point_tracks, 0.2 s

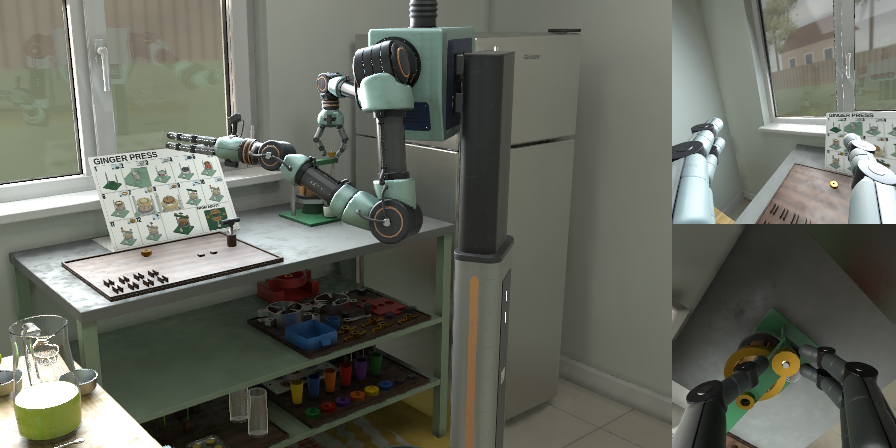R -16 -249 2627, 1 97 26, 99 3 -16, 33, tips 0 -25 146, 12 24 147, -12 24 147. L -346 -196 1821, -91 -18 38, 39 -7 92, 126, tips 0 75 145, 12 -74 147, -12 -74 147. Base. Camera 650, -1 -97 -26
0: (329.9, 115.9, 2.596)
1: (322.8, 150.7, 2.631)
2: (337.9, 150.9, 2.623)
3: (0.000, -0.025, 0.146)
4: (0.012, 0.024, 0.147)
5: (-0.012, 0.024, 0.147)
10: (233.4, 148.1, 1.775)
11: (207.0, 142.0, 1.888)
12: (172.2, 140.1, 1.754)
13: (0.000, 0.075, 0.145)
14: (0.012, -0.074, 0.147)
15: (-0.012, -0.074, 0.147)
base: (0.000, 0.000, 0.000)

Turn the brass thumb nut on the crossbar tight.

0: (330.0, 116.1, 2.595)
1: (323.3, 151.6, 2.617)
2: (337.6, 150.5, 2.635)
3: (0.000, -0.026, 0.146)
5: (-0.012, 0.024, 0.146)
10: (233.5, 148.1, 1.775)
11: (207.1, 142.0, 1.888)
12: (172.3, 140.0, 1.754)
